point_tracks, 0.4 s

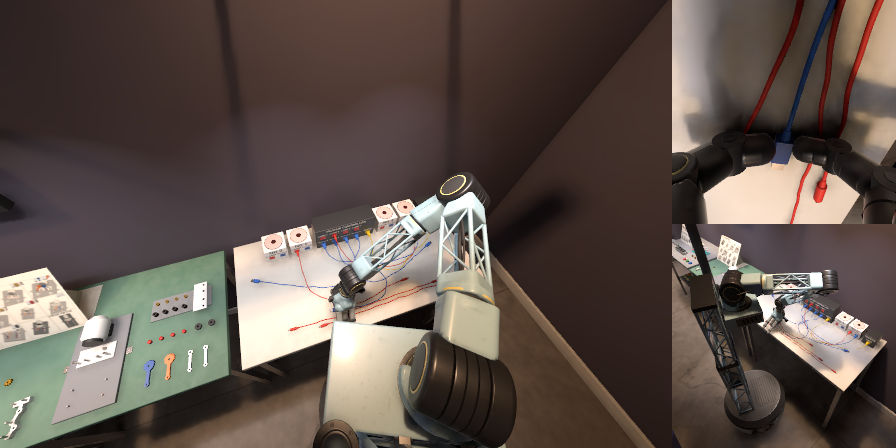R 4 393 1068, -20 68 70, 33 72 -61, 13, tips 0 -19 157, 30 124 158, 0 17 160, -30 125 157. Base. Head 6 53. Camera 1992, 0 -61 -80
0: (341.8, 296.7, 0.983)
1: (334.7, 305.3, 1.077)
2: (337.1, 312.1, 1.058)
3: (0.000, -0.019, 0.157)
4: (0.030, 0.124, 0.158)
5: (0.000, 0.017, 0.160)
6: (-0.030, 0.125, 0.157)
base: (0.000, 0.000, 0.000)
head: (0.097, 0.921)

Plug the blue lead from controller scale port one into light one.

0: (341.7, 296.9, 0.986)
1: (335.1, 306.9, 1.076)
2: (336.5, 311.0, 1.064)
3: (0.000, -0.002, 0.147)
4: (0.030, 0.113, 0.167)
5: (0.000, -0.012, 0.141)
6: (-0.030, 0.116, 0.164)
